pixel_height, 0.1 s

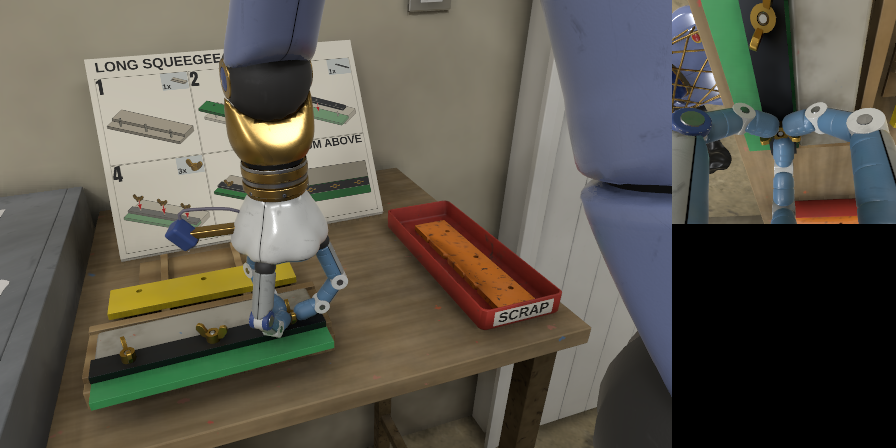R -59 330 415, 0 100 0, 29 0 96, 9, tips 0 -13 130, 9 3 131, -13 7 132. Base. Camera 381, -1 46 89, 100 2 0

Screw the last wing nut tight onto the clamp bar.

R286317052500558500491t500502500i494500496m510495494
